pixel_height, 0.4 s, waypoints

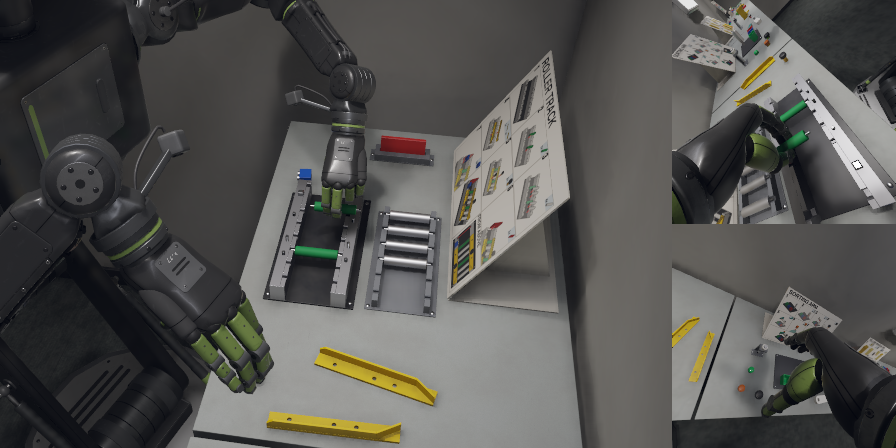R -120 618 460, 0 100 0, 88 0 -47, 96, tips 15 -12 123, 21 106 124, 4 106 125, -13 107 122, -28 104 102. L 7 913 990, 0 100 0, 14 0 99, 13, tips 15 -33 124, 23 -61 125, 6 -61 126, -10 -41 57, -22 -41 52. Base. Camera 991, 1 70 72, 100 -1 0

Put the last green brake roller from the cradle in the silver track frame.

R214341373 L323203062500500501487t501489496i500505498m500507497r500500500l500500499 B500500500
